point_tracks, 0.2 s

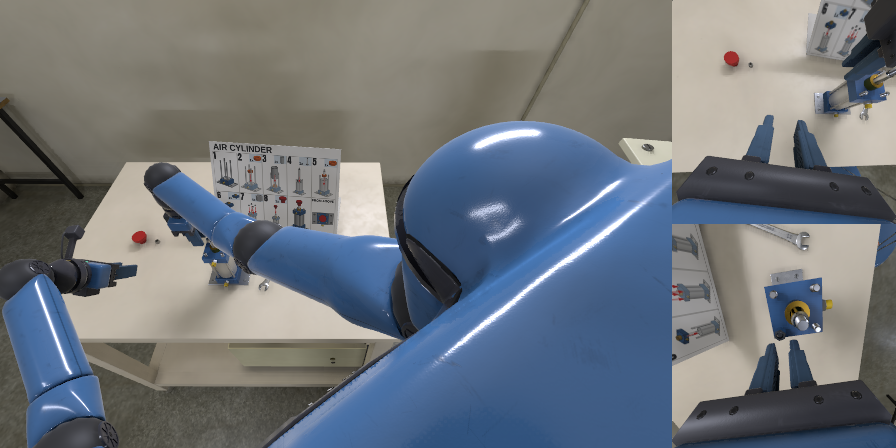R -383 40 864, 0 62 78, 4 78 -62, 18. L -521 112 762, 9 6 99, 99 12 -10, 30. Base. Head -48 52. Camera 877, 0 -62 -79
0: (180.9, 209.0, 0.769)
1: (199.3, 231.7, 0.875)
2: (196.0, 242.9, 0.852)
10: (78.3, 273.6, 0.642)
11: (132.5, 270.0, 0.759)
12: (113.6, 267.2, 0.764)
base: (0.000, 0.000, 0.000)
head: (-0.839, 0.908)

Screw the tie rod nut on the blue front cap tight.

0: (182.5, 211.8, 0.764)
1: (197.5, 235.1, 0.869)
2: (201.1, 244.8, 0.848)
10: (78.3, 273.6, 0.642)
11: (132.4, 270.0, 0.759)
12: (113.5, 267.2, 0.764)
head: (-0.837, 0.908)
